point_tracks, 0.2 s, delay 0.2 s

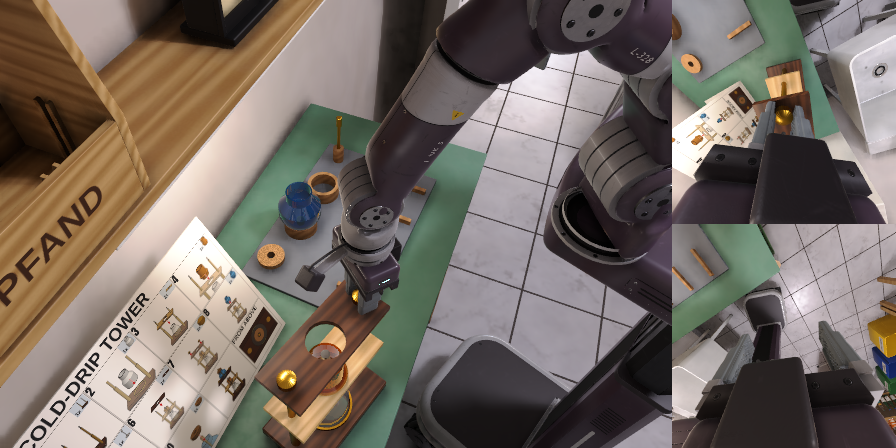R 440 -352 1074, -1 62 79, 67 -58 46, 94. L 37 102 761, 0 61 79, 46 70 -54, 26. Base. Camera 959, 1 -61 -79
0: (573.4, -7.1, 0.980)
1: (537.7, 61.8, 1.048)
2: (565.0, 37.9, 1.100)
10: (364.6, 246.1, 0.665)
11: (368.5, 306.7, 0.748)
12: (353.1, 282.1, 0.773)
base: (0.000, 0.000, 0.000)

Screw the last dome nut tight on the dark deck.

0: (573.3, -7.1, 0.980)
1: (537.7, 61.8, 1.048)
2: (564.9, 37.9, 1.101)
10: (364.3, 246.4, 0.665)
11: (370.8, 311.2, 0.744)
12: (350.5, 278.4, 0.777)
